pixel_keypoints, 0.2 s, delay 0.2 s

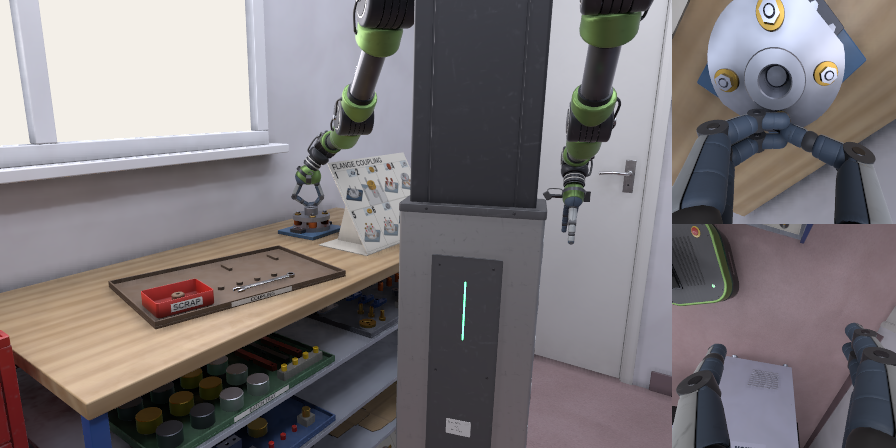R 715 29 1553, 1 97 23, 36 -22 91, 126, tips 0 -75 146, 12 74 147, -12 74 147. L -97 -57 1807, 1 97 23, -100 0 2, 0, tips 0 5 128, 12 -3 129, -12 -3 128. Base. Camera 436, -1 -97 -23

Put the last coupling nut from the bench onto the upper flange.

R735455500732521500729505500 L473425500467475500479475500t500516502i500483502m500483502 B500500499
